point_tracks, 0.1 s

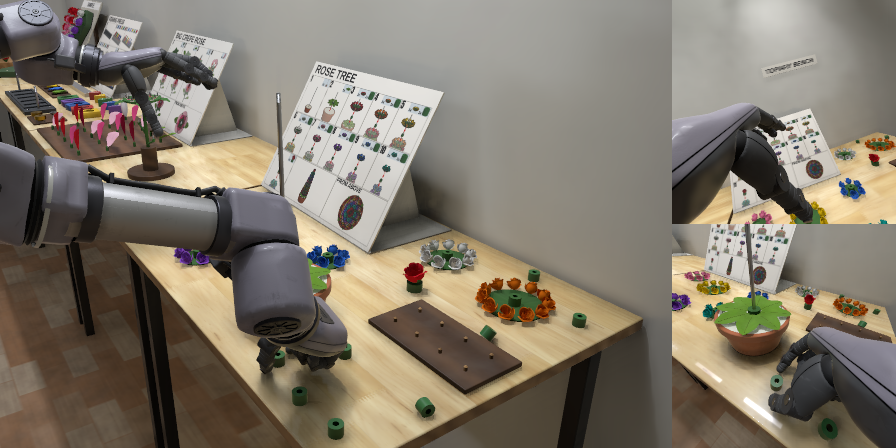R -66 166 771, -36 70 61, 69 -23 68, 18, tips 15 23 124, 22 69 126, 5 44 74, -11 40 66, -27 38 60. L -244 -191 988, 66 71 24, -67 71 -22, 96, tips 15 12 123, 26 -105 124, 5 -106 125, -16 -106 122, -40 -102 103. Base. Camera 468, 0 -92 -39
0: (314.9, 295.3, 0.698)
1: (270.2, 361.9, 0.758)
2: (293.1, 350.2, 0.784)
3: (0.015, 0.023, 0.124)
4: (0.022, 0.069, 0.126)
5: (0.005, 0.044, 0.074)
6: (-0.011, 0.040, 0.066)
7: (-0.027, 0.038, 0.060)
10: (126.9, 45.7, 0.959)
11: (156.1, 128.3, 0.975)
12: (208.8, 80.2, 1.001)
13: (0.015, 0.012, 0.123)
14: (0.026, -0.105, 0.124)
15: (0.005, -0.106, 0.125)
16: (-0.016, -0.106, 0.122)
17: (-0.040, -0.102, 0.103)
base: (0.000, 0.000, 0.000)

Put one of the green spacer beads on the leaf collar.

0: (316.1, 296.6, 0.700)
1: (271.5, 362.8, 0.761)
2: (294.2, 351.2, 0.787)
3: (0.015, 0.023, 0.125)
4: (0.022, 0.070, 0.125)
5: (0.005, 0.044, 0.075)
10: (127.0, 45.7, 0.960)
11: (156.2, 128.2, 0.976)
12: (208.8, 80.1, 1.001)
